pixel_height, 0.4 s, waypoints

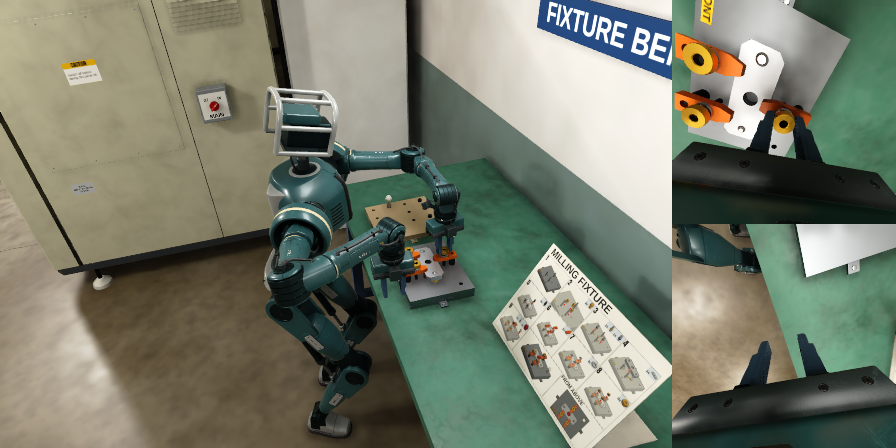R 62 924 970, 0 100 0, 99 0 12, 38. L 247 981 1208, 0 100 0, 94 0 34, 27. Base. Camera 1085, -6 57 82, 99 11 0

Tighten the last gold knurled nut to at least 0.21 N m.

R393290161 L444248104500501499510 B500500500
